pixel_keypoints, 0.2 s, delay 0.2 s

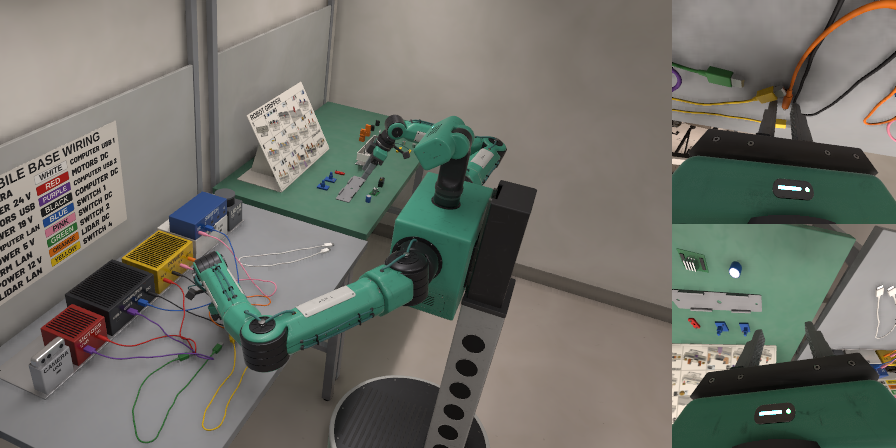R 110 -195 2217, -49 72 49, -7 53 -85, 60. L -270 295 1664, 32 86 40, 30 -49 82, 20. Base. Camera 1178, 9 -84 -53

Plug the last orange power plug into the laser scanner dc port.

R545383500 L384606496403653494399664498 B500500500
